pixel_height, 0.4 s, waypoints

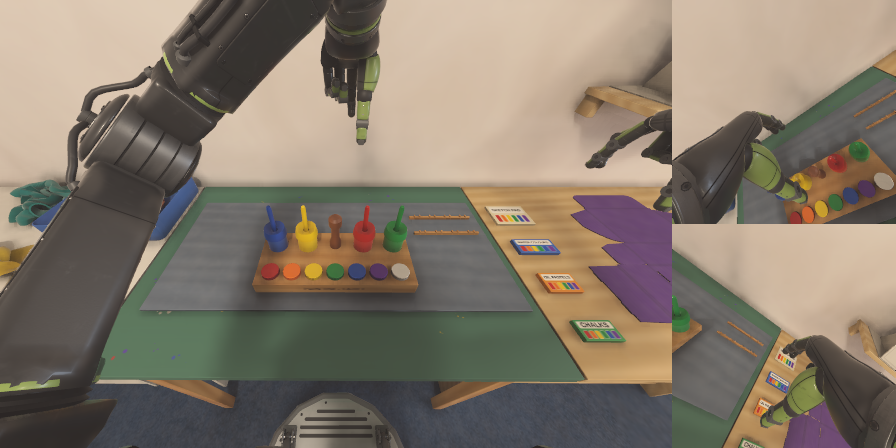R 455 200 296, -4 100 0, 0 0 100, 96, tips 15 -10 124, 23 102 125, 6 104 125, -10 40 66, -21 39 60. L 37 143 384, 3 100 0, 0 0 -100, 96, tips 15 10 124, 23 -102 125, 6 -104 125, -10 -40 66, -21 -39 60. Base. Head 0 45. Camera 531, 0 71 71, 100 0 0

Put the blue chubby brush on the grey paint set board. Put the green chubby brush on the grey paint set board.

R552188291500500542460t500523501i500477500m500479500r500500500l500500500 L314144345499500459460t500477501i501523500m500521500l500500500 B500500500
